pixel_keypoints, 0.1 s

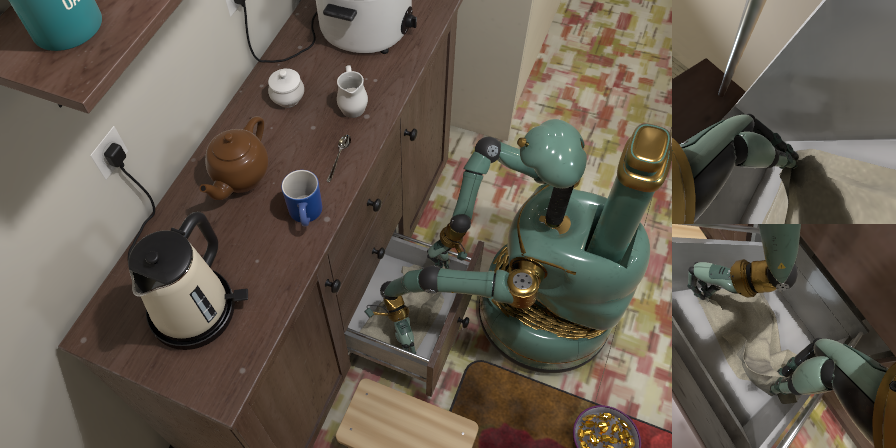R 323 126 2055, 39 63 67, -90 8 44, 0, tips 12 34 106, 17 41 105, 2 39 106. L 212 383 2053, 17 74 65, -38 -56 74, 0, tips 12 -36 105, 19 -39 104, 3 -42 107. Camera 2068, -10 -54 -84

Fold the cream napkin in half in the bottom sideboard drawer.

R595525500t502515495i499491496m501495497 L563651503566686503569693503t502486496i498508497m501507497
